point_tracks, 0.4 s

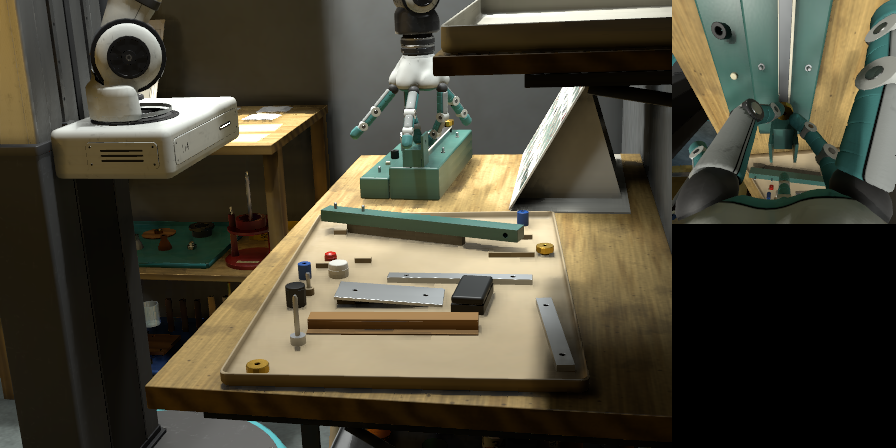R 153 -157 1679, 6 96 29, 33 25 -91, 81, tips 0 -13 147, 110 -36 131, 9 12 148, -68 95 129, -112 -36 130. Base. Camera 438, -6 -96 -29
0: (417.7, 69.0, 1.645)
1: (408.7, 131.4, 1.725)
2: (431.9, 140.6, 1.633)
3: (0.000, -0.013, 0.147)
4: (0.110, -0.036, 0.131)
5: (0.009, 0.012, 0.148)
6: (-0.068, 0.095, 0.129)
7: (-0.112, -0.036, 0.130)
base: (0.000, 0.000, 0.000)

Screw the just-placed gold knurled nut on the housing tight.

0: (417.6, 67.2, 1.644)
1: (393.4, 133.5, 1.698)
2: (447.1, 134.8, 1.658)
3: (0.000, -0.014, 0.147)
4: (0.110, -0.037, 0.132)
5: (0.009, 0.011, 0.147)
6: (-0.069, 0.095, 0.129)
7: (-0.113, -0.036, 0.129)
